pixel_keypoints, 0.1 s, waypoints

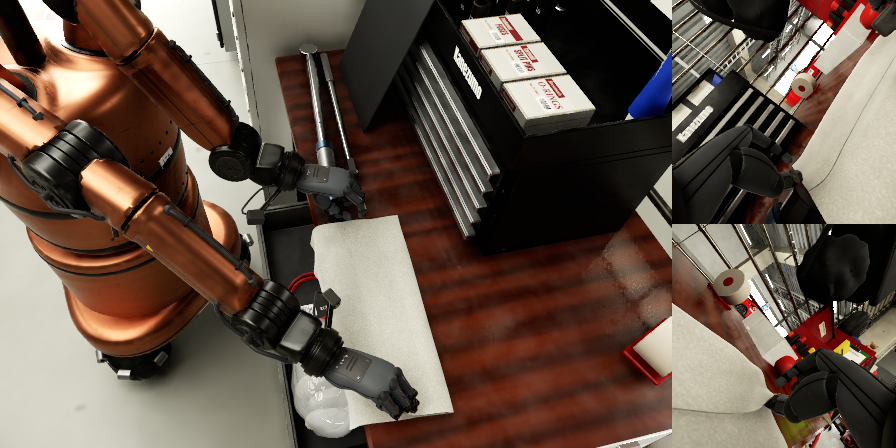R 88 238 663, 52 72 45, 69 -5 -72, 7, tips 13 26 104, 13 53 105, 5 38 60, -8 34 54. L 29 -16 834, 49 56 67, -86 20 46, 5, tips 13 -27 104, 13 -53 105, 6 -36 60, -8 -34 54. Camera 1417, 1 -60 -80

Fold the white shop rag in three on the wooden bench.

R518684490555764494574771489t500497500i500502500m500499501r500500501 L479415494508487496525481492t500506500i500496500m500500501r500500502
